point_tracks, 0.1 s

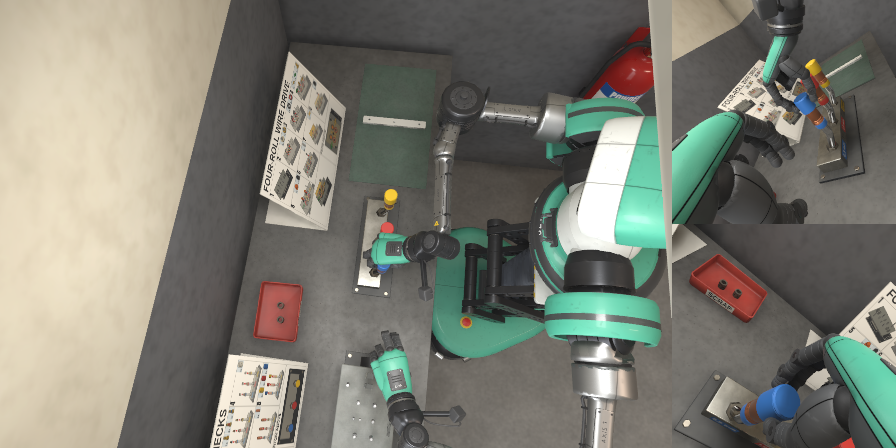R 120 99 1116, 3 27 96, -99 -12 7, 28, tips 15 24 124, 23 67 126, 6 67 125, -10 42 56, -22 41 51. L 129 290 1028, -5 -12 99, 21 97 12, 40, tips 15 -19 124, 24 -74 126, 6 -74 125, -10 -40 66, -22 -39 60. Base. Camera 1281, -5 -29 -96
0: (386.3, 252.3, 1.001)
1: (392.0, 263.5, 1.114)
2: (373.1, 261.1, 1.118)
3: (0.015, 0.024, 0.124)
4: (0.023, 0.067, 0.126)
5: (0.006, 0.067, 0.125)
6: (-0.010, 0.042, 0.056)
7: (-0.022, 0.041, 0.051)
10: (400.8, 371.5, 0.909)
11: (393.0, 360.4, 1.032)
12: (387.9, 336.1, 1.024)
13: (0.015, -0.019, 0.124)
14: (0.024, -0.074, 0.126)
15: (0.006, -0.074, 0.125)
16: (-0.010, -0.040, 0.066)
17: (-0.022, -0.039, 0.060)
base: (0.000, 0.000, 0.000)

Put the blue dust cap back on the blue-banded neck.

0: (386.3, 252.6, 1.003)
1: (392.5, 263.7, 1.116)
2: (372.9, 261.2, 1.120)
3: (0.015, 0.022, 0.124)
4: (0.023, 0.067, 0.125)
5: (0.006, 0.068, 0.125)
7: (-0.021, 0.041, 0.052)
10: (400.7, 371.5, 0.909)
11: (392.9, 360.4, 1.031)
12: (387.8, 336.1, 1.024)
15: (0.006, -0.075, 0.125)
17: (-0.021, -0.039, 0.060)
